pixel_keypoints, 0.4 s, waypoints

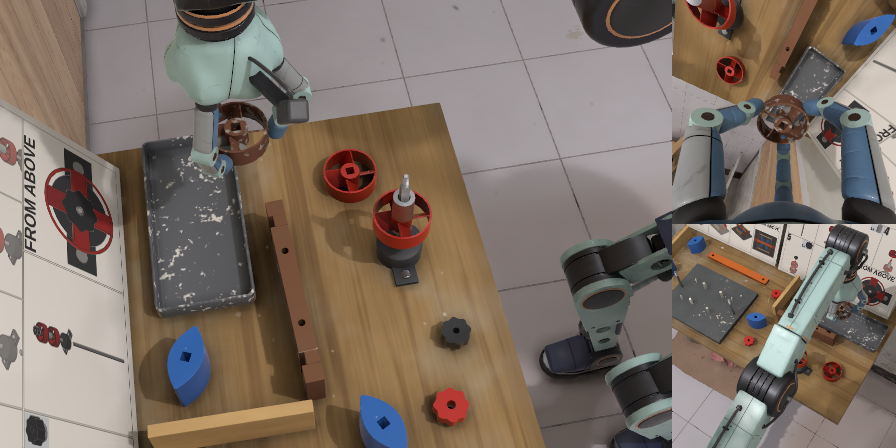R -90 -83 808, 1 51 86, -98 17 -9, 52, tips 0 -34 146, 28 16 146, -31 17 146. Base. Camera 1684, -1 -51 -86

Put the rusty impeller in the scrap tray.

R380231503427359501365373504t499516495i482489492m522488491 B568500500
